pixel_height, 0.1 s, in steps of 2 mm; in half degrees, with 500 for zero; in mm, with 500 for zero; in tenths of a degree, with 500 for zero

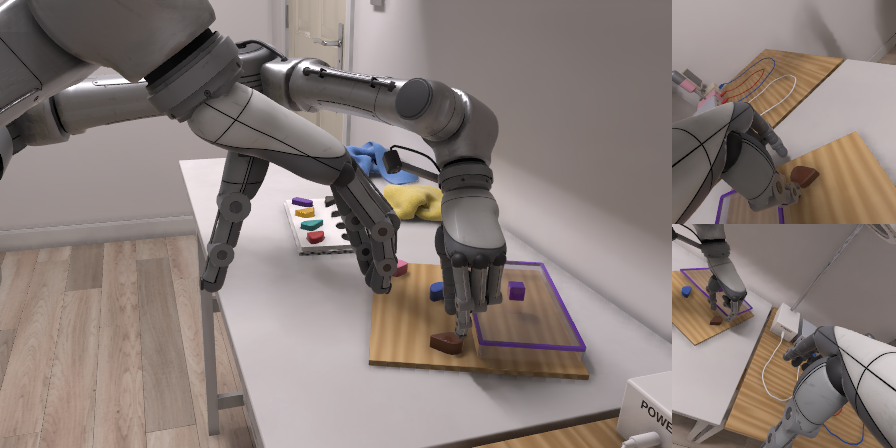R -27 213 445, 0 100 0, 99 0 14, 104, tips 9 -10 133, 25 112 135, 7 113 135, -11 113 131. L 152 379 673, 0 100 -3, -8 3 100, 22, tips 14 -24 134, 16 -78 135, 7 -47 80, -11 -44 71. Base. Camera 1235, 1 37 93, 100 -2 0

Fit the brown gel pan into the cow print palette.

R293267511i500500500r500500500 L453323421500499500499t500500500i500500501m500500500r500500499 B500500500
